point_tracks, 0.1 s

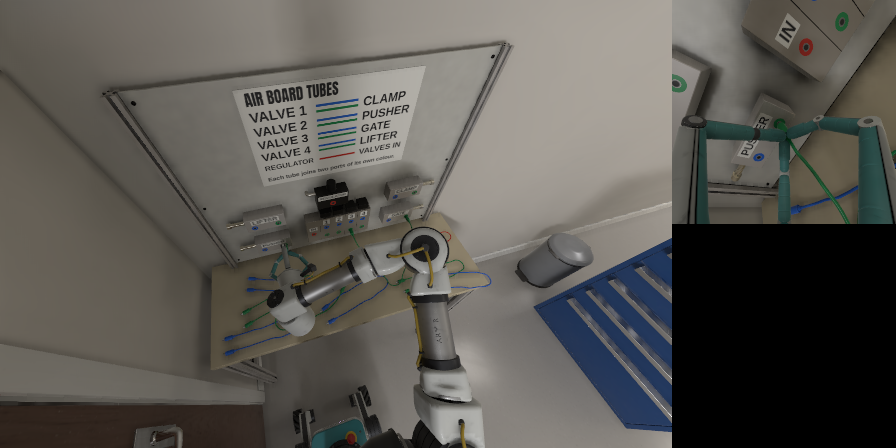R -179 85 871, -27 -55 79, 9 80 59, 4, tips 0 -4 167, 9 6 168, -8 5 168. Base. Head -16 53. Camera 868, 0 -60 -80
0: (288.6, 270.5, 0.775)
1: (284.1, 244.3, 0.864)
2: (285.4, 249.3, 0.877)
3: (0.000, -0.004, 0.167)
4: (0.009, 0.006, 0.168)
5: (-0.008, 0.005, 0.168)
base: (0.000, 0.000, 0.000)
head: (-0.287, 0.930)

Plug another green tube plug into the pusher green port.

0: (288.5, 267.7, 0.780)
1: (284.1, 242.4, 0.869)
2: (285.3, 246.6, 0.881)
3: (0.000, 0.007, 0.159)
4: (-0.008, -0.004, 0.157)
5: (0.010, -0.006, 0.157)
head: (-0.288, 0.931)
